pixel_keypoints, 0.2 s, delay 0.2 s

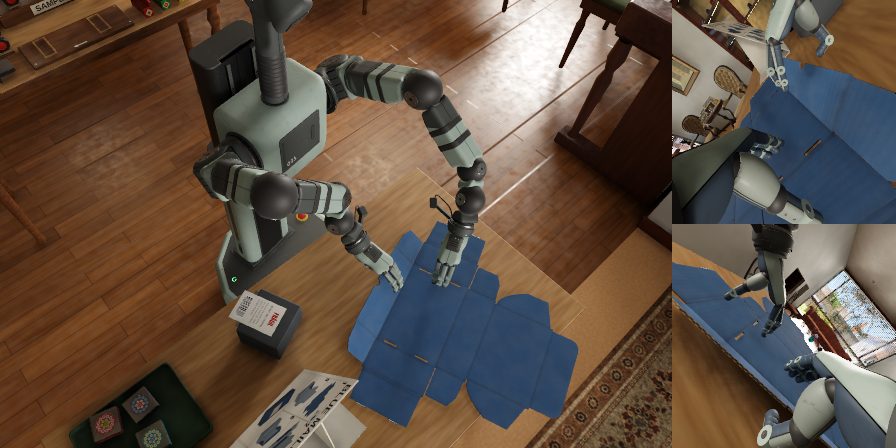R 119 128 1334, 15 62 77, 81 38 -46, 65, tips 13 12 90, 18 89 104, 4 89 105, -10 90 102. L 273 107 1372, -1 54 84, 37 -78 50, 81, tips 12 10 103, 18 -89 104, 4 -89 106, -11 -90 102. Base. Camera 2017, 1 -54 -84

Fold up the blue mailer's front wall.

R533549496526582495555599494t500500500i500500500m500500500r500500500 L616549480611555483604606484t500500500m500500499 B500500500
